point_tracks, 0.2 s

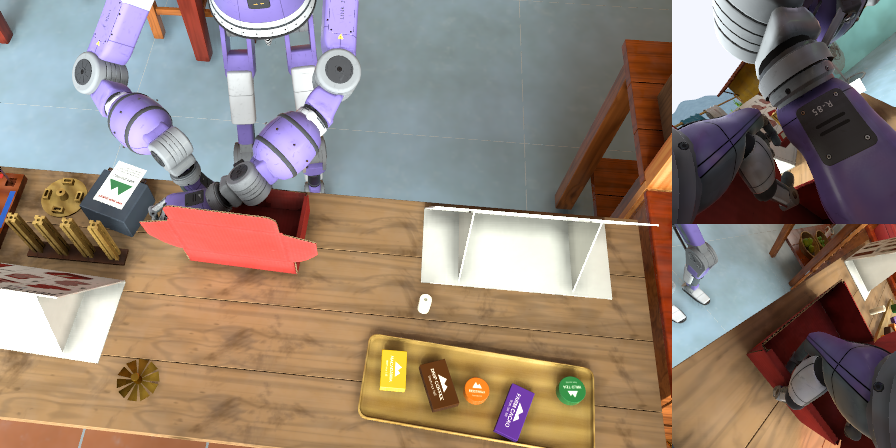R -317 -21 1528, -37 65 66, 92 18 35, 0, tips 17 36 123, 18 57 124, 7 45 63, -10 44 56. L -351 7 1429, -41 60 69, 90 16 40, 28, tips 16 -17 108, 16 -76 108, 6 -44 74, -10 -40 66. Base. Camera 2142, -2 -48 -88
0: (211.2, 177.9, 1.449)
1: (194.0, 213.4, 1.524)
2: (202.6, 214.9, 1.531)
3: (0.017, 0.036, 0.123)
4: (0.018, 0.057, 0.124)
5: (0.007, 0.045, 0.063)
6: (-0.010, 0.044, 0.056)
10: (187.1, 191.3, 1.346)
11: (184.1, 227.9, 1.438)
12: (162.0, 224.5, 1.420)
13: (0.016, -0.017, 0.108)
14: (0.016, -0.076, 0.108)
15: (0.006, -0.044, 0.074)
16: (-0.010, -0.040, 0.066)
base: (0.000, 0.000, 0.000)

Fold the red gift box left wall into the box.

0: (211.2, 178.6, 1.450)
1: (193.6, 213.8, 1.525)
2: (202.2, 215.4, 1.532)
3: (0.015, 0.051, 0.118)
4: (0.019, 0.044, 0.119)
10: (178.5, 195.1, 1.361)
11: (174.9, 231.2, 1.452)
12: (155.4, 228.2, 1.435)
13: (0.017, -0.023, 0.106)
14: (0.017, -0.071, 0.106)
15: (0.006, -0.044, 0.071)
16: (-0.010, -0.040, 0.064)
